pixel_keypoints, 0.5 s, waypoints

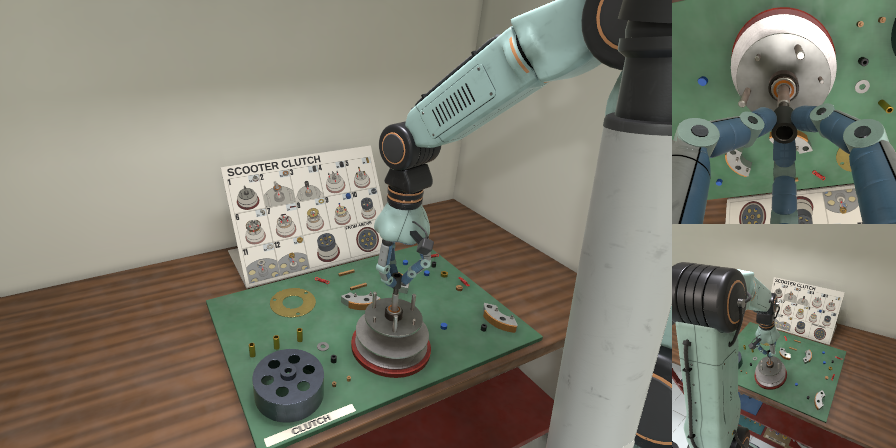R 113 95 805, -1 88 47, -97 -13 21, 14, tips 0 -15 146, 14 7 147, -12 8 147. Base. Camera 654, 1 -88 -48

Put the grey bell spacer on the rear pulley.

R564513518564597519554594515t500508496i488493493m511493494 B500500500
